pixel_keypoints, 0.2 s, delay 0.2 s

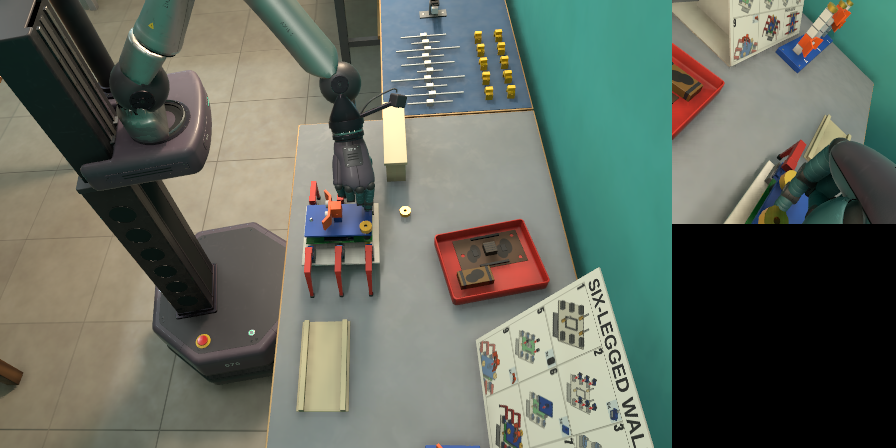R 59 -48 1067, 11 57 81, 12 80 -59, 9, tips 15 29 124, 16 62 126, 7 45 63, -10 42 56, -22 41 51. Base. Camera 972, -12 -57 -81

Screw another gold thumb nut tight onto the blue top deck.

R522403504526458500527469505t501512496i502488496m500499500r500500500l501500501 B500500500
